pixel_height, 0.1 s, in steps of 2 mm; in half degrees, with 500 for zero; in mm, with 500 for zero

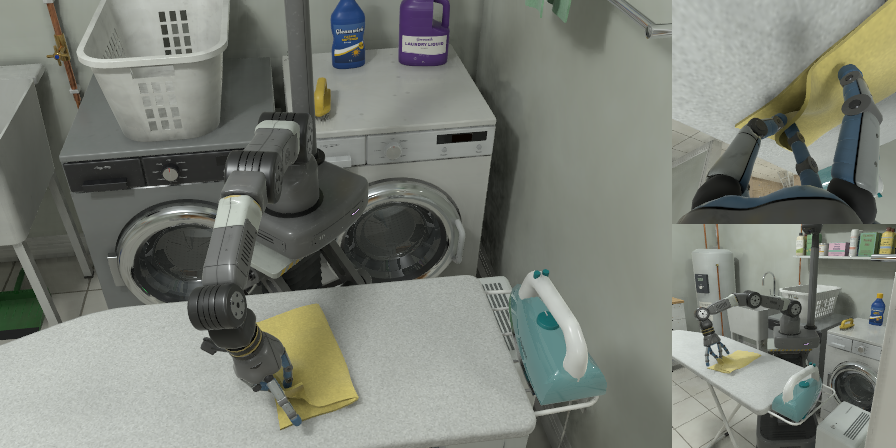R -119 900 730, 31 94 13, 86 -34 37, 0, tips 0 -5 124, 75 0 122, 0 8 127, -75 0 122. Camera 1816, -2 61 79, 100 3 0

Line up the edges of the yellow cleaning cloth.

R279386457499500500500t500517490i500500500m500472482r500500500
